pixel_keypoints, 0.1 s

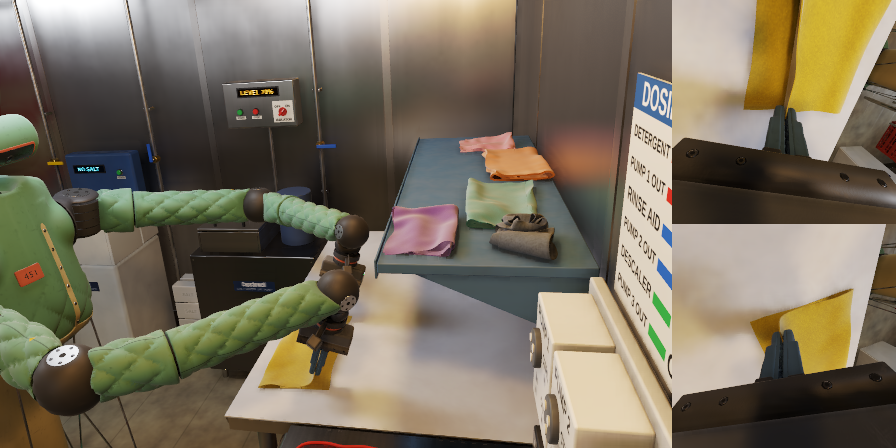R -44 315 1200, -23 86 45, -97 -26 1, 2. L -3 213 1467, -21 93 31, -96 -26 13, 2. Base. Camera 1646, -8 -94 -34

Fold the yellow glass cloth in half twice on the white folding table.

R498654500486717500479714500 L513560500495617501505622500 B500500500
